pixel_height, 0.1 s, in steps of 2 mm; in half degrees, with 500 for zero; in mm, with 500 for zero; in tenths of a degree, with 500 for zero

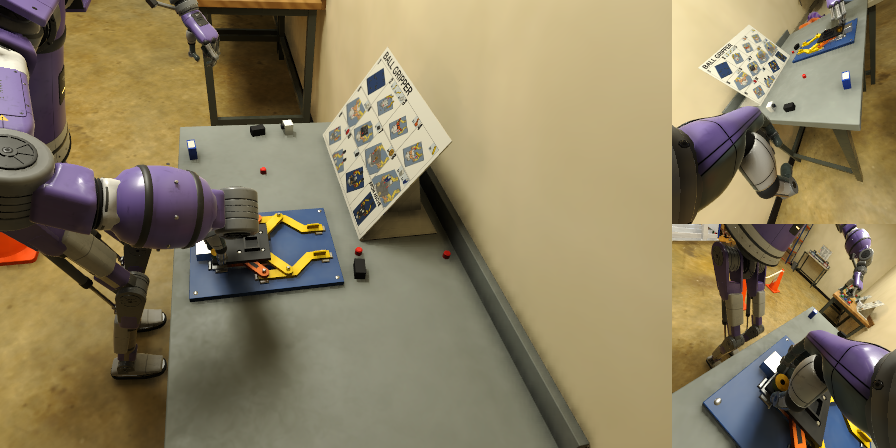R -168 680 589, 1 100 1, -47 -1 88, 29, tips 15 25 124, 24 68 125, 6 69 125, -10 40 66. L -323 618 1243, -1 100 -1, -83 -1 55, 17, tips 17 -25 107, 17 -69 108, 6 -44 74, -10 -40 66. Base. Camera 1575, 7 70 71, 100 -10 0

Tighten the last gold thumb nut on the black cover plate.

R217250447498443500499t499500500i500499500m500499500r500500500 L203064479500500500501t500500500i500500500m500500500r500500499
